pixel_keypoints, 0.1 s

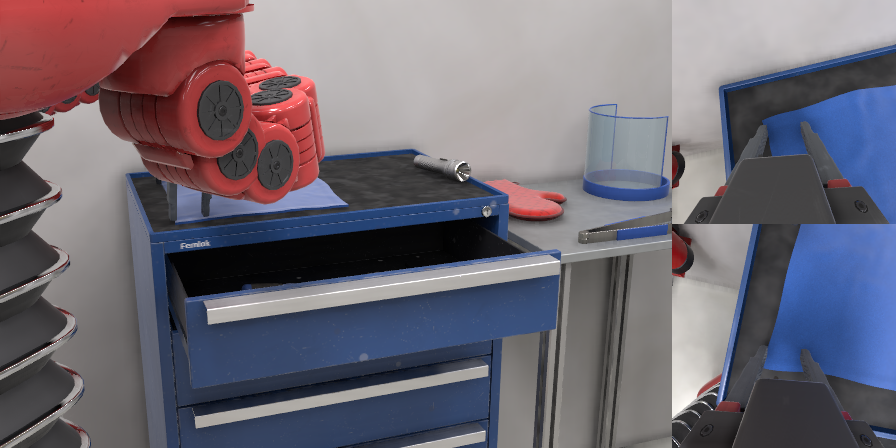R -264 -23 1512, -11 84 53, 90 -14 40, 48. L -340 -98 1756, -8 64 77, 99 -6 15, 48. Camera 1399, -1 -95 -30

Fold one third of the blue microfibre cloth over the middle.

R355396502337487502371481501 L333369501353429501323432501
